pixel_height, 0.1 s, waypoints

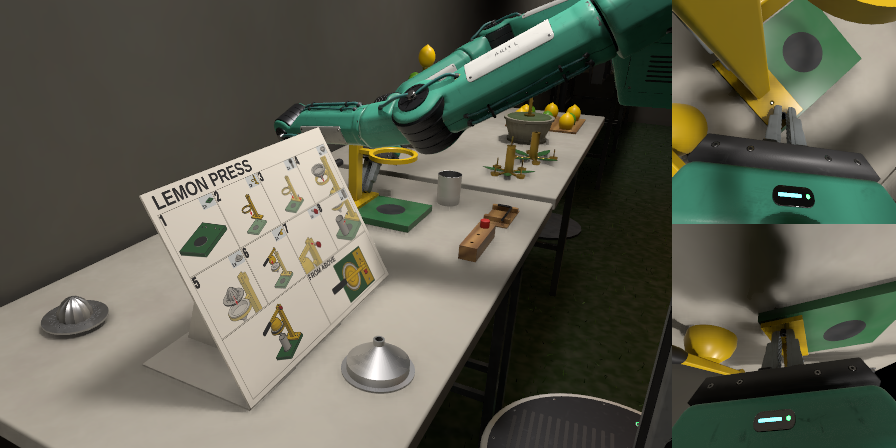R 74 459 1339, -30 86 -41, 82 2 -57, 9. L 19 456 1244, 51 86 9, 17 0 -99, 8. Base. Camera 500, 0 39 92, 100 0 0

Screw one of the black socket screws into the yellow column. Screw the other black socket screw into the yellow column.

R365186042499518499514 L342198042501525500515 B500500500
